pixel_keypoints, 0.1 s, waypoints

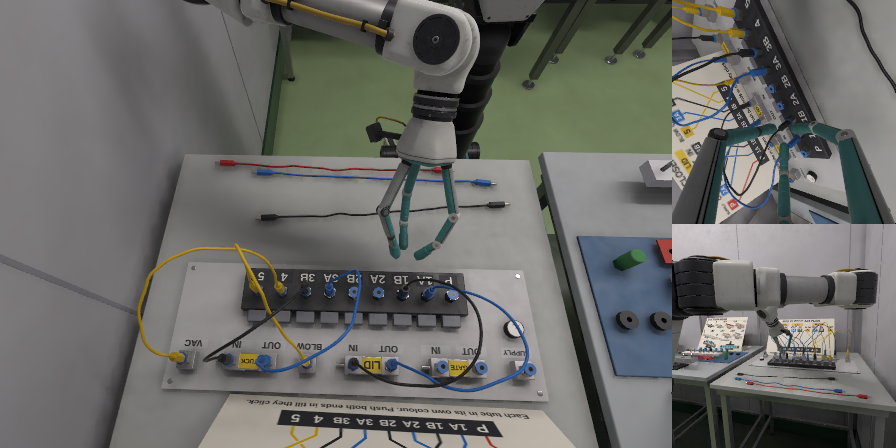R 112 39 575, -9 91 41, 85 -14 51, 26, tips 0 -20 200, 17 10 200, -17 10 200. Base. Camera 654, -1 -43 -90

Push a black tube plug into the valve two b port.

R578414499555526507573517505t500504499i496497499m504497499 B500500500
